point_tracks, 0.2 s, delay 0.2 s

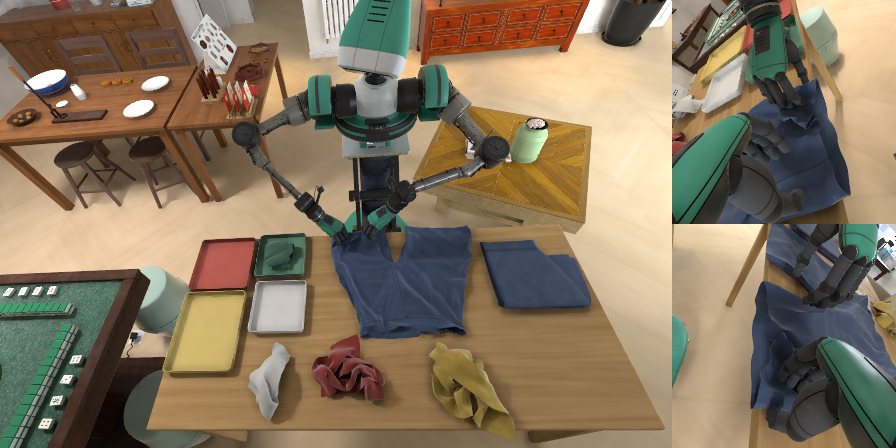R 3 51 1347, 10 61 78, 92 24 -31, 31, tips 15 24 124, 21 70 125, 4 70 125, -12 70 121, -28 71 109. L 161 24 1285, 10 61 79, 95 -29 11, 46, tips 15 -17 124, 21 -78 125, 4 -77 125, -13 -78 121, -28 -80 109. Base. Camera 1108, -9 -61 -79
0: (332.5, 217.3, 1.253)
1: (330.1, 233.8, 1.355)
2: (341.4, 236.9, 1.339)
3: (0.015, 0.024, 0.124)
4: (0.021, 0.070, 0.125)
5: (0.004, 0.070, 0.125)
6: (-0.012, 0.070, 0.121)
7: (-0.028, 0.071, 0.109)
10: (375.7, 209.6, 1.190)
11: (383.3, 226.6, 1.289)
12: (367.8, 231.5, 1.281)
13: (0.015, -0.017, 0.124)
14: (0.021, -0.078, 0.125)
15: (0.004, -0.077, 0.125)
16: (-0.013, -0.078, 0.121)
17: (-0.028, -0.080, 0.109)
base: (0.000, 0.000, 0.000)

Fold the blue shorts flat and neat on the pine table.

0: (332.9, 217.8, 1.254)
1: (331.5, 234.5, 1.355)
2: (340.2, 237.0, 1.343)
3: (0.015, 0.029, 0.124)
4: (0.021, 0.062, 0.125)
5: (0.004, 0.062, 0.125)
6: (-0.012, 0.063, 0.121)
7: (-0.028, 0.063, 0.109)
10: (375.6, 209.6, 1.190)
11: (383.2, 226.6, 1.288)
12: (367.7, 231.5, 1.281)
17: (-0.028, -0.080, 0.110)
